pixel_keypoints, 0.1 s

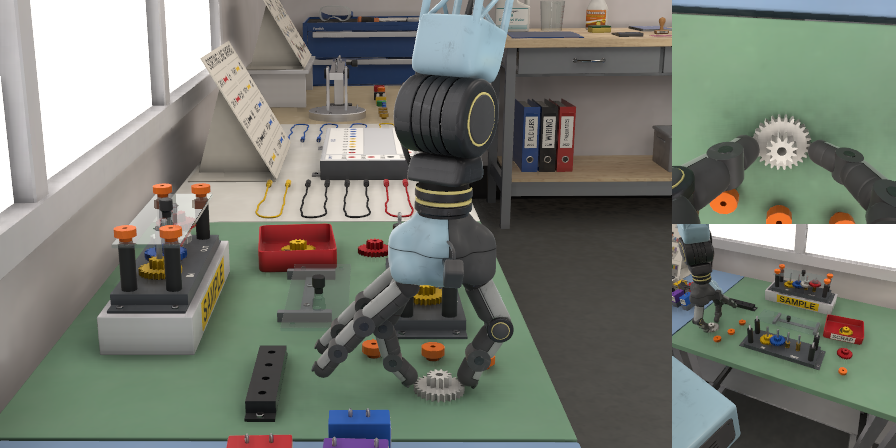R 112 157 1042, 0 97 26, -100 -1 3, 42, tips 0 -34 176, 30 124 157, 0 32 178, -30 124 157. Base. Camera 462, -1 -96 -27

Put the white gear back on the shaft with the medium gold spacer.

R603556500624712500576710500t500505500i500500500m500495500r500500500 B500500500
